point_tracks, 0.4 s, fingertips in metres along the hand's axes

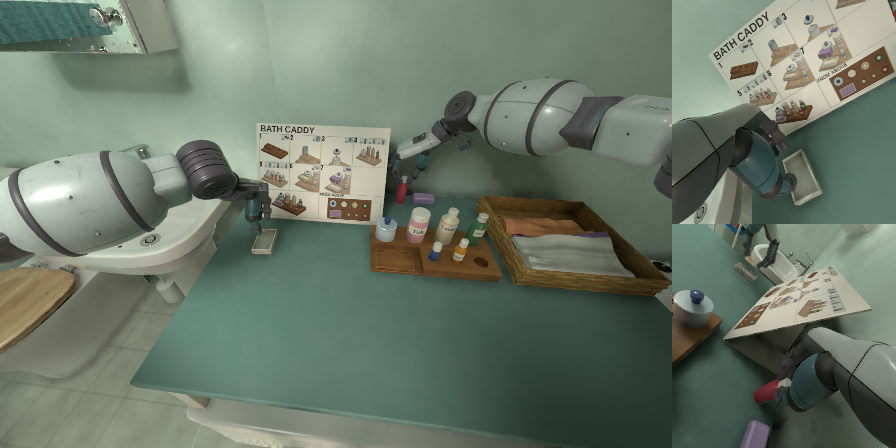R 237 -155 817, 3 64 77, -98 -13 15, 10, tips 22 44 153, 30 76 154, 6 73 155. L -212 -7 676, 0 75 66, -4 66 -75, 41, tips 22 -27 153, 30 -88 155, 5 -89 154. Base. Head -6 41. Camera 527, 0 -75 -66
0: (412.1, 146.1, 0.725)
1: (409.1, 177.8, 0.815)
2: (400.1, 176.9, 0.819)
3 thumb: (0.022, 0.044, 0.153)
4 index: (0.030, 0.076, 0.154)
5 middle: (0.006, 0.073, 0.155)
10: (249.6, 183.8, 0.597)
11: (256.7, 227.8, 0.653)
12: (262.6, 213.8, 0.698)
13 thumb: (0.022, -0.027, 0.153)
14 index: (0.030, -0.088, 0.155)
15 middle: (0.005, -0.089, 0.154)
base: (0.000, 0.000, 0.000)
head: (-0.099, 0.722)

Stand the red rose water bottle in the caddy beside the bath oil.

0: (414.3, 138.2, 0.709)
1: (409.4, 171.3, 0.799)
2: (403.3, 170.7, 0.802)
3 thumb: (0.022, 0.056, 0.150)
4 index: (0.030, 0.070, 0.153)
5 middle: (0.006, 0.069, 0.153)
10: (249.6, 183.8, 0.596)
11: (256.6, 227.8, 0.652)
12: (262.5, 213.7, 0.698)
14 index: (0.030, -0.088, 0.154)
15 middle: (0.005, -0.088, 0.154)
